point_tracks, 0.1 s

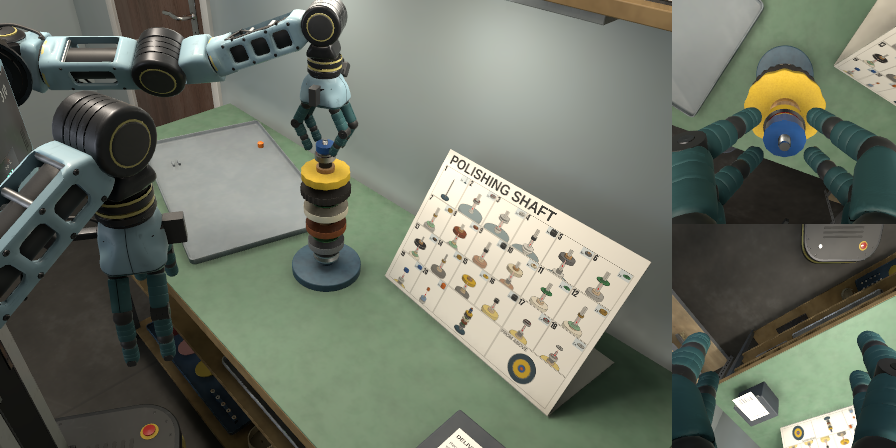R -210 94 636, -1 80 60, -20 -59 78, 112, tips 19 -66 131, 19 66 131, -19 66 131, -19 -66 131. L -20 -153 1032, -1 80 61, 90 26 -34, 34, tips 19 25 131, 19 -25 131, -19 -25 131, -19 25 131. Base. Camera 812, 0 -80 -60
0: (128.9, 221.6, 0.564)
1: (148.2, 349.8, 0.585)
2: (154.9, 267.8, 0.688)
3: (0.019, -0.066, 0.131)
4: (0.019, 0.066, 0.131)
5: (-0.019, 0.066, 0.131)
6: (-0.019, -0.066, 0.131)
10: (323.9, 79.1, 0.959)
11: (337.4, 143.9, 1.023)
12: (311.1, 137.6, 1.041)
13: (0.019, 0.025, 0.131)
14: (0.019, -0.025, 0.131)
15: (-0.019, -0.025, 0.131)
16: (-0.019, 0.025, 0.131)
base: (0.000, 0.000, 0.000)

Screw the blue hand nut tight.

0: (129.0, 221.6, 0.564)
1: (148.2, 349.9, 0.585)
2: (154.9, 268.0, 0.688)
10: (323.6, 80.5, 0.961)
11: (331.5, 143.7, 1.028)
12: (316.4, 140.1, 1.039)
13: (0.019, 0.014, 0.131)
14: (0.019, -0.014, 0.131)
15: (-0.019, -0.014, 0.131)
16: (-0.019, 0.013, 0.131)
